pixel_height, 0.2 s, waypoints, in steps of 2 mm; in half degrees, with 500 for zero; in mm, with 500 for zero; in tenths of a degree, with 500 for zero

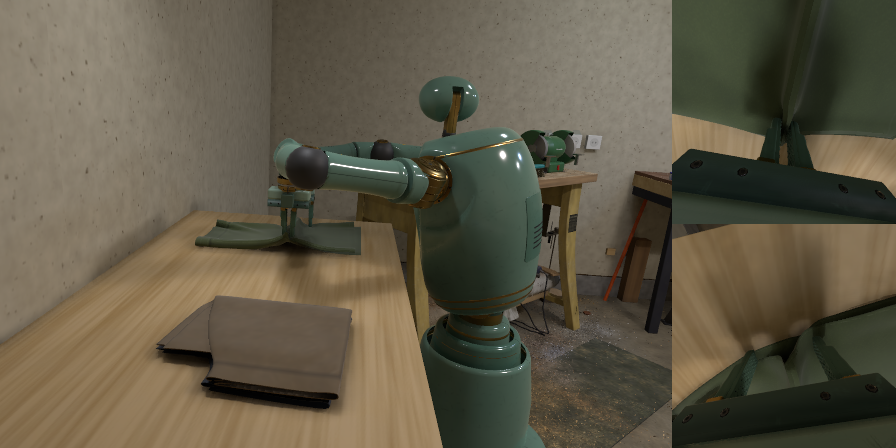R -104 415 1501, 3 99 -11, 100 -3 -2, 76. L -110 377 1266, 0 100 0, 100 0 -6, 10. Base. Camera 1231, 1 27 96, 100 -6 0

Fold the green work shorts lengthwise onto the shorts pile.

R297223406500500500503 L287230427500500500496 B500500500
